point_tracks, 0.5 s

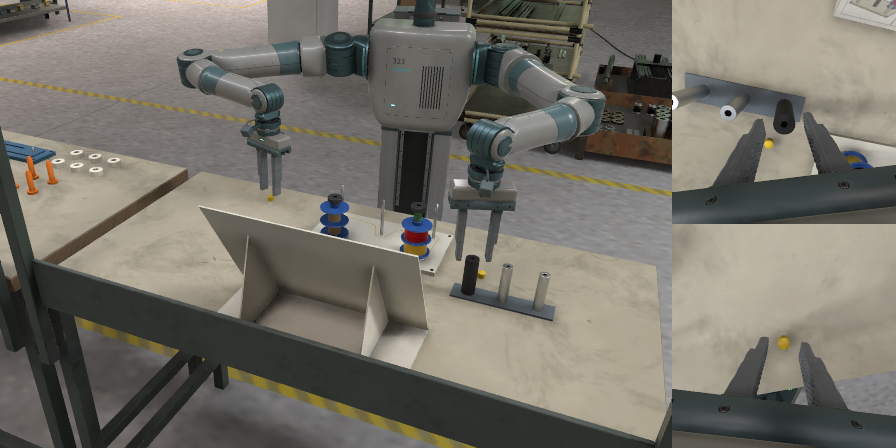R -185 -102 1723, -2 87 48, -73 -34 59, 42. L 294 64 1306, -1 87 49, -100 -3 4, 52. Base. Camera 787, 2 -87 -48
0: (267.9, 147.2, 1.664)
1: (276.8, 190.4, 1.704)
2: (262.1, 183.7, 1.741)
10: (479.8, 203.1, 1.248)
11: (455.7, 252.4, 1.308)
12: (489.5, 253.7, 1.305)
base: (0.000, 0.000, 0.000)

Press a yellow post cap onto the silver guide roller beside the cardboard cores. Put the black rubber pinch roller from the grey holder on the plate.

0: (268.1, 155.5, 1.675)
1: (273.0, 196.4, 1.725)
2: (266.3, 193.0, 1.743)
10: (476.7, 223.9, 1.271)
11: (453.2, 271.4, 1.331)
12: (486.3, 272.7, 1.328)
